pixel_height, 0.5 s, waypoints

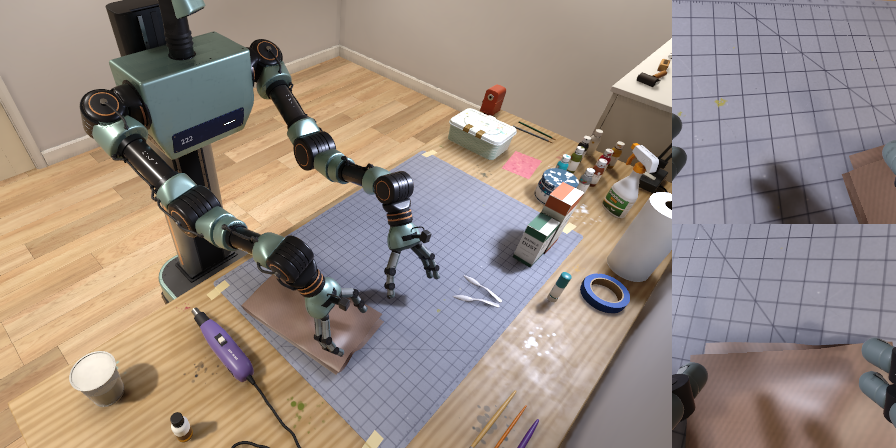R 60 839 535, 53 84 -11, -53 22 -82, 95, tips 0 -57 146, 12 55 146, -12 55 147. L 217 828 661, 24 78 -57, -82 -15 -55, 124, tips 0 71 145, 12 -70 146, -12 -70 147. Camera 916, 3 70 72, 100 -4 0

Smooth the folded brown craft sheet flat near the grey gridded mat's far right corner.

R348327078500500500501t500500500i500500500m500500500 L410298062503528474499t500499500i500501501m500500500
